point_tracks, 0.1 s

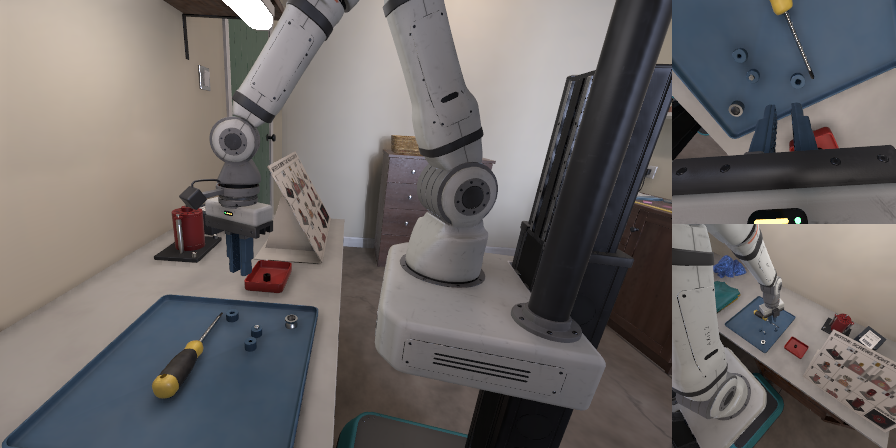R -174 77 568, -7 95 31, -90 -19 39, 15. Base. Camera 1164, 6 -95 -31
0: (237.5, 201.6, 0.531)
1: (247.2, 267.8, 0.561)
2: (232.1, 263.1, 0.575)
base: (0.000, 0.000, 0.000)

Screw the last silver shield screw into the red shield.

0: (245.6, 208.4, 0.517)
1: (256.0, 275.3, 0.550)
2: (238.4, 271.7, 0.558)
